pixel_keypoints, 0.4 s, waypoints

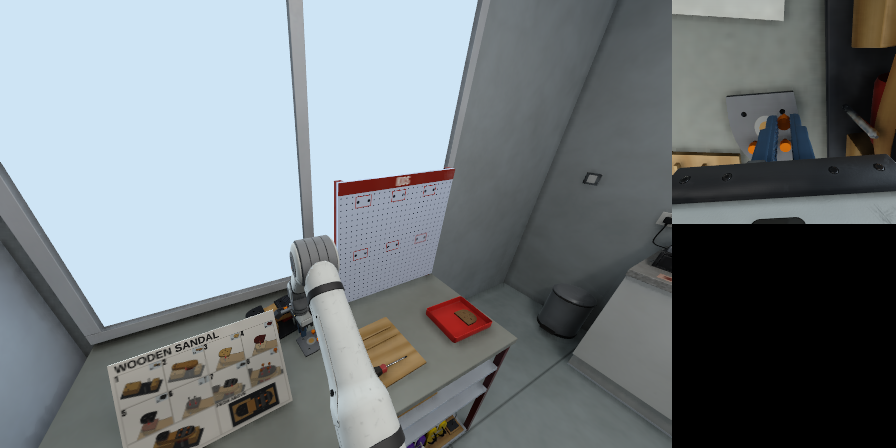R -137 437 920, 0 90 44, -57 -36 74, 13. Base. Camera 843, 0 -90 -43

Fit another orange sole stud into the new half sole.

R455592502459629507456624497
